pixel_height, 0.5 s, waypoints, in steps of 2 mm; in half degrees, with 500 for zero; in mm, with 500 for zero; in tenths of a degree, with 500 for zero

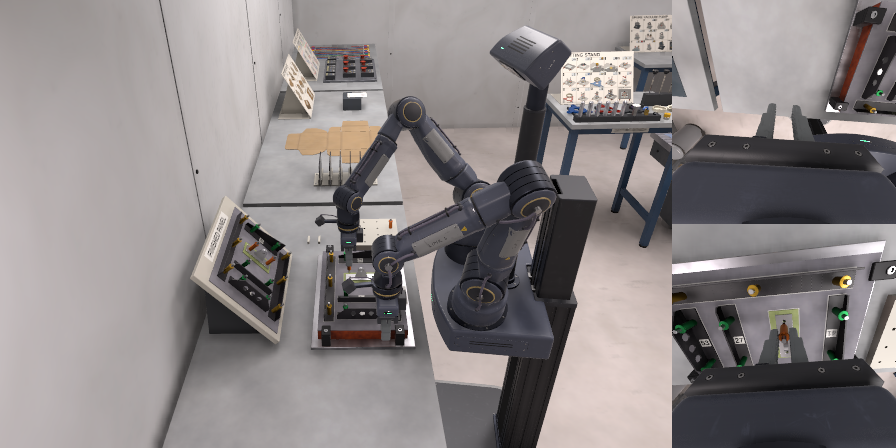R 13 992 1339, 0 100 0, 2 0 100, 15. L 93 892 920, 0 100 0, 2 0 100, 22. Base. Camera 1966, -2 54 84, 100 3 0

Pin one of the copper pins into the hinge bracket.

R348265476500500500485 L384330537 B500500500
